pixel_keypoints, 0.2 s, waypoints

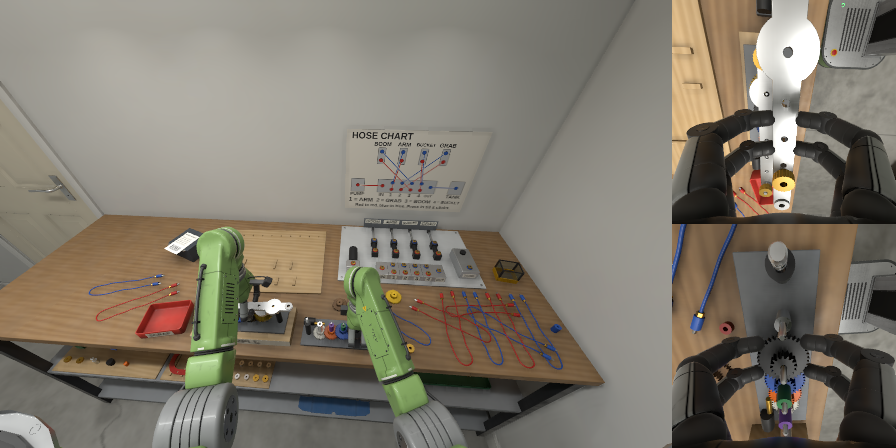R 66 342 746, 0 77 63, -7 63 -77, 34, tips 18 -26 130, 18 24 130, -18 29 131, -18 -30 130. L -255 244 681, 0 77 63, -2 63 -77, 18, tips 18 18 129, 18 -16 130, -18 -16 130, -18 17 130. Base. Camera 778, 0 -77 -63

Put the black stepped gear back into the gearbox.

R522628500520644504520673495t500495500i500507500m500504500r500497502 L401586499411628508413618491t500488493i493521487m494521487r493479488 B500500500
